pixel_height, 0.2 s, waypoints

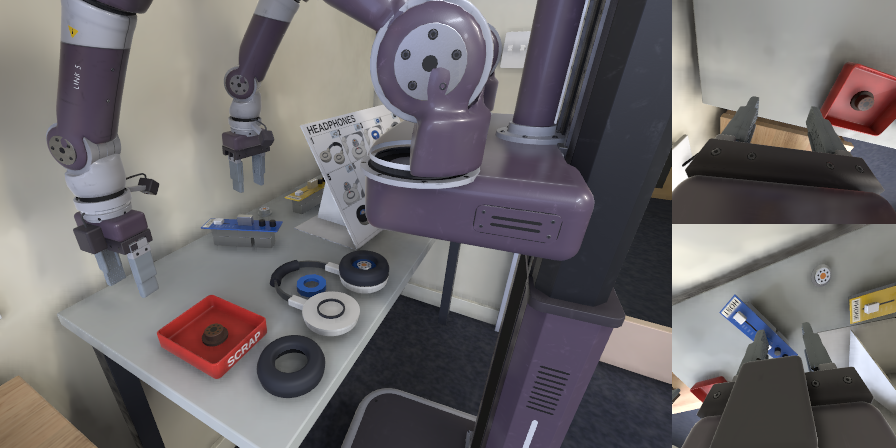R -210 280 783, -9 99 7, 62 0 78, 50. L -337 333 465, 0 100 0, 91 0 -42, 68. Base. Camera 412, -1 45 89, 100 1 0

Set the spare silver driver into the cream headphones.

R257181105500500501500 L131279081500500500500 B500500500
